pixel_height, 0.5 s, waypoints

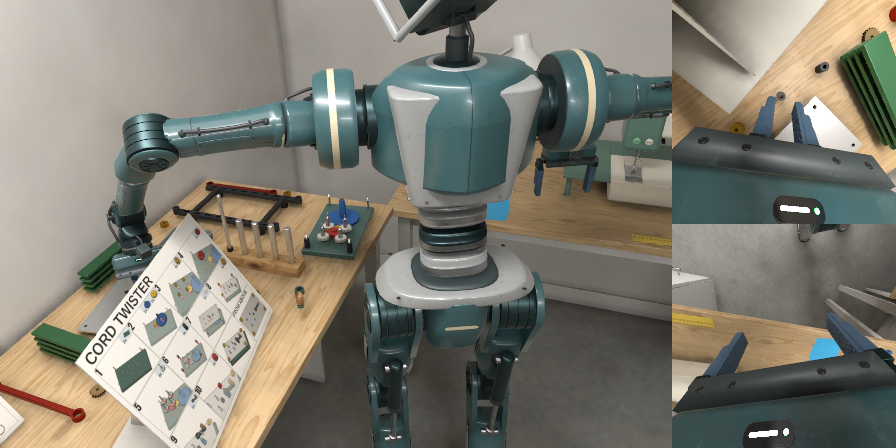R 507 720 1191, 0 100 0, -100 0 -3, 110. L -469 795 936, 12 93 -35, -94 -1 -33, 24. Base. Camera 869, -4 55 83, 100 7 0

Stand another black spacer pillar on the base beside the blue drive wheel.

R561187149 L157311054500500500500 B500500500
